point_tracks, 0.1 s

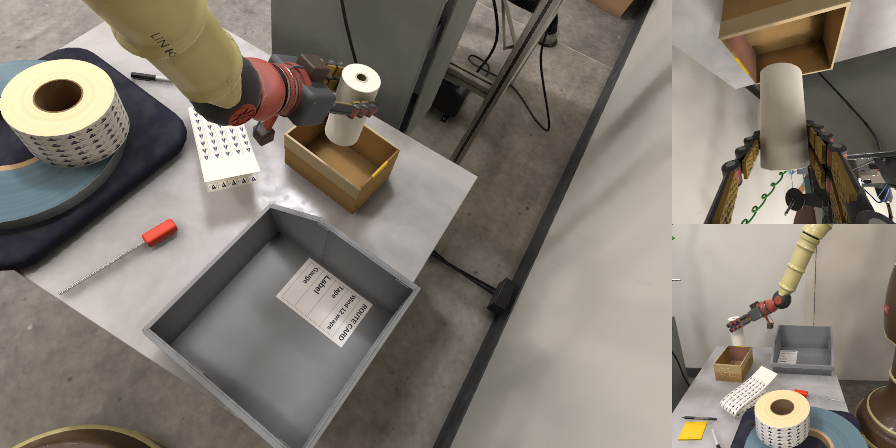R 32 -216 699, 57 -23 79, -64 -73 25, 61. Camera 1200, 11 -47 -87
0: (309.6, 90.1, 0.604)
1: (370.8, 107.9, 0.689)
2: (339.0, 75.6, 0.709)

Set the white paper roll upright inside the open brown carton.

0: (312.6, 92.8, 0.644)
1: (370.6, 99.5, 0.724)
2: (343.0, 75.7, 0.742)
